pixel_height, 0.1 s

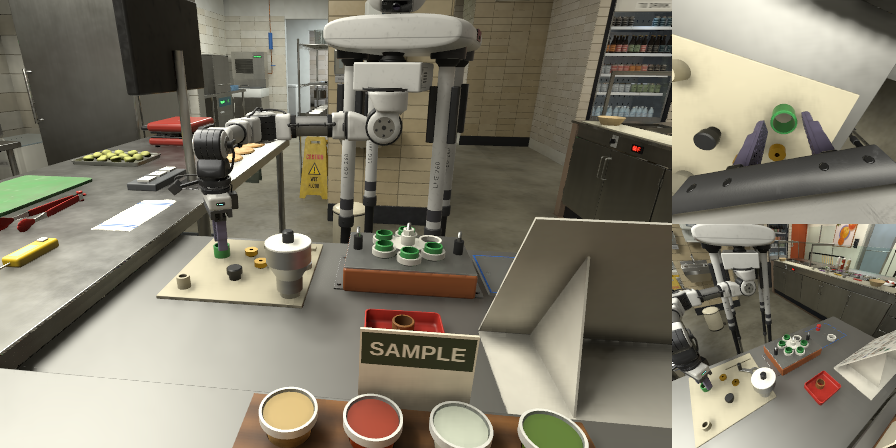R -265 380 882, 0 100 0, -41 0 91, 49. Base. Camera 418, 0 36 93, 100 -1 0

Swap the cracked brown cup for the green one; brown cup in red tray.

R220242033
